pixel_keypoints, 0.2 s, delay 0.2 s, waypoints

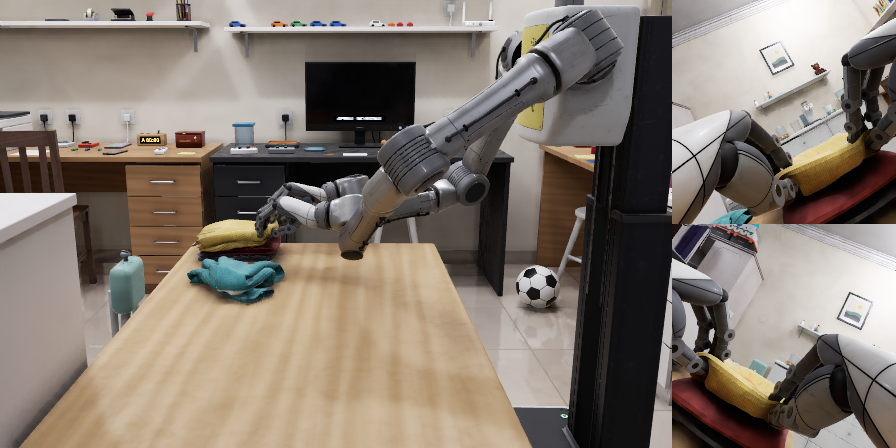R -156 -10 1688, -67 74 -9, -71 -67 -24, 2, tips 17 40 135, 26 57 137, 6 59 137, -11 52 132. L -164 19 1581, -66 61 43, 70 71 8, 1, tips 18 -45 133, 25 -61 135, 7 -63 135, -11 -58 131. Base. Camera 1222, 0 -97 -24

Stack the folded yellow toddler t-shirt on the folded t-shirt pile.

R470440500441495499436489501t502519493i497488496m500491496r500500500 L463463500433513500429507500t501490496i499508497m499502499r500499501 B500499500
